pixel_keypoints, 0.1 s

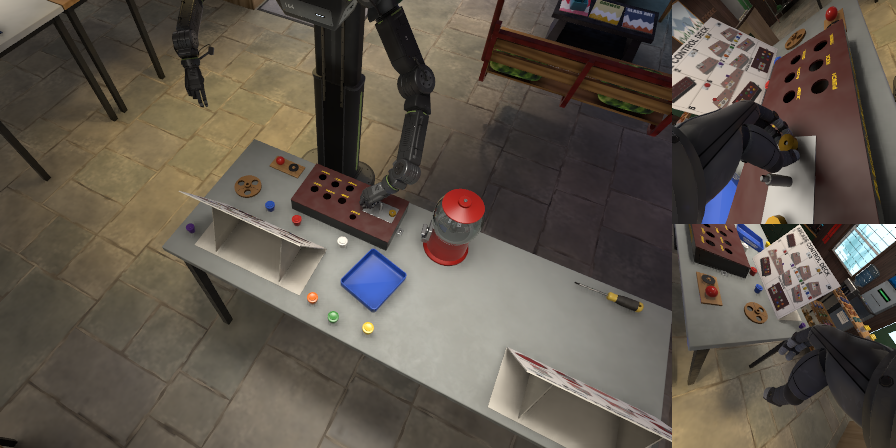R -490 -465 1571, 0 53 85, 21 83 -52, 50, tips 13 8 104, 20 71 106, 5 71 105, -8 34 56, -18 33 50. L 121 -70 1486, -2 54 84, 99 -10 9, 16, tips 15 -25 104, 20 -56 104, 3 -52 105, -8 -34 50, -17 -33 45. Base. Camera 2090, 0 -54 -84

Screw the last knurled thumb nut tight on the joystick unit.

R359271500367301502368322498t500499501i500500500m500500500r500500500l500500500 L537437499536468499530468500t500489496i499504499m500505498r500500499l500500499 B500500500
